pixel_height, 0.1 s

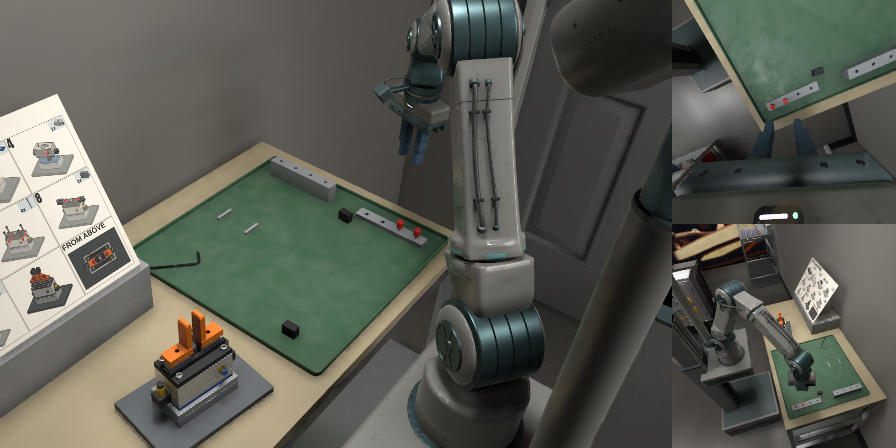R 200 717 1142, -1 100 0, -58 0 81, 27. Base. Camera 922, 5 62 79, 100 -8 0

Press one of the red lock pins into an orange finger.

R409165172501500500500 B500500500
